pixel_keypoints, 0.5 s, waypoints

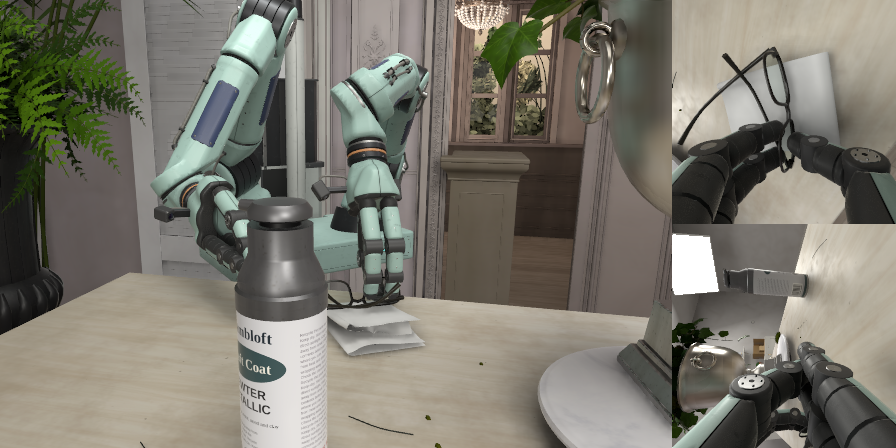R -113 29 713, 55 34 -76, -10 93 35, 0, tips 0 20 173, 15 24 191, -15 24 191. L 60 85 754, 7 97 -22, -16 23 96, 1, tips 0 15 176, 15 -8 178, -15 -9 178. Camera 294, 0 -98 -22

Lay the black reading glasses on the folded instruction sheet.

R381487500t500524479i500496500m500496500 L534474504540597501543595507t500495498i500503499m500503499
